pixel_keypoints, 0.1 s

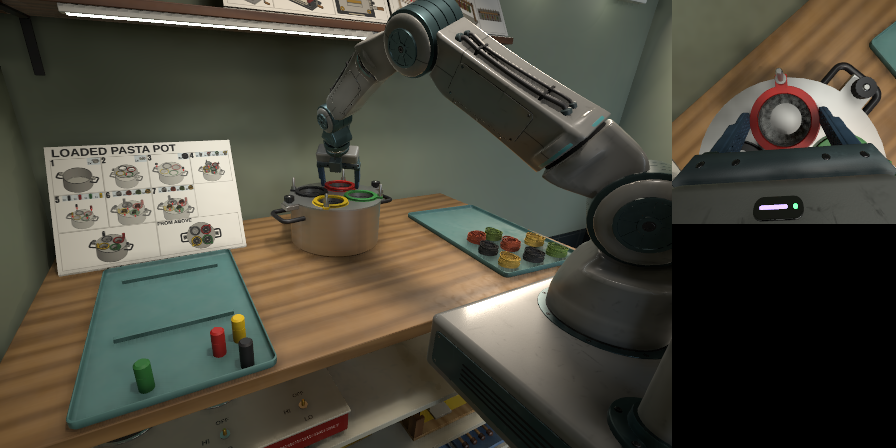R 12 -122 1033, 7 64 76, 98 10 -17, 89. Base. Camera 1308, 2 -92 -38

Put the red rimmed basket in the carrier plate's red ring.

R501388500483435501524439499 B500500500
